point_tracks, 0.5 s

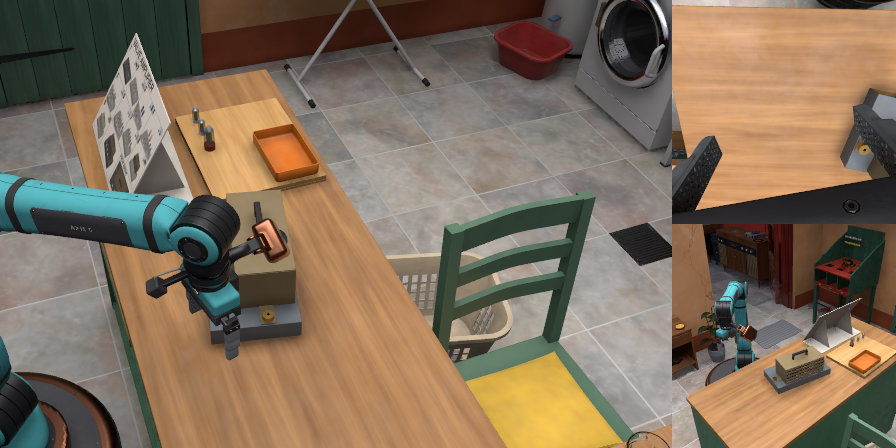R -205 174 1317, -6 74 67, -60 -57 57, 110. Base. Camera 1312, 5 -74 -67
0: (208.3, 277.7, 1.236)
1: (232.5, 352.9, 1.280)
2: (192.8, 302.9, 1.354)
base: (0.000, 0.000, 0.000)

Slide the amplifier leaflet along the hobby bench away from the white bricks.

0: (201.9, 237.8, 1.297)
1: (223.8, 305.8, 1.353)
2: (182.7, 266.2, 1.408)
